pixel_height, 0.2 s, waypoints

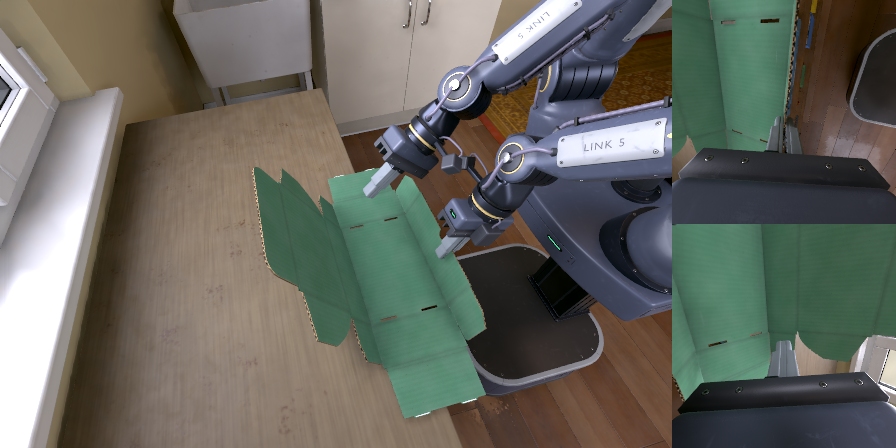R 42 486 431, -65 73 -23, -69 -69 -24, 0. L 176 558 336, -36 93 -9, 90 37 22, 2. Base. Camera 612, -4 81 59, 100 5 0

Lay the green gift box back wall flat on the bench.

R357189128502508504500 L444250054500500500498 B500500500
